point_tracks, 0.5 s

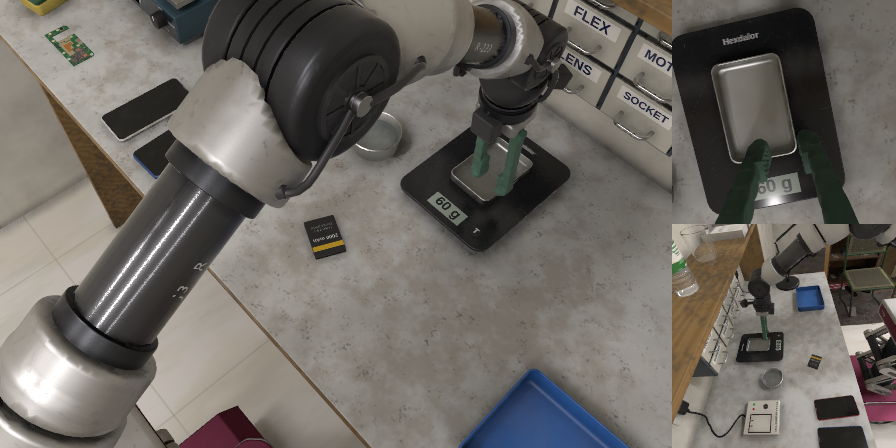R 220 -69 918, 10 47 88, 66 63 -41, 26. Camera 808, 0 -54 -84
0: (502.0, 122.6, 0.812)
1: (479.0, 164.5, 0.927)
2: (503.7, 184.0, 0.908)

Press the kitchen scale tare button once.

0: (502.1, 153.3, 0.793)
1: (479.4, 203.1, 0.899)
2: (490.5, 212.1, 0.891)
